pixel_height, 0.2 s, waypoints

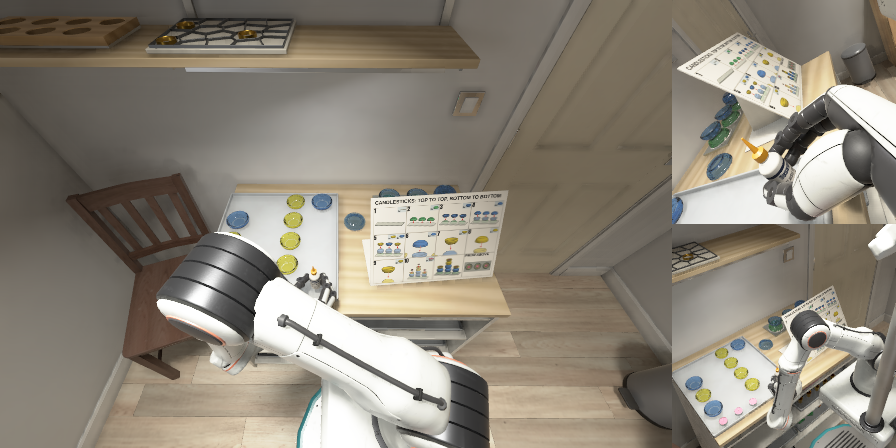R -62 744 391, 16 36 92, 98 1 -18, 28, tips 21 39 177, 34 87 179, 9 89 178, -14 59 84, -30 58 76. Base. Head 0 50. Camera 828, 0 77 64, 100 0 0

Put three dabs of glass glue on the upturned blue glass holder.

R313271107505501501485t501507499i499496498m500498499r500500500l501500501 B500500500
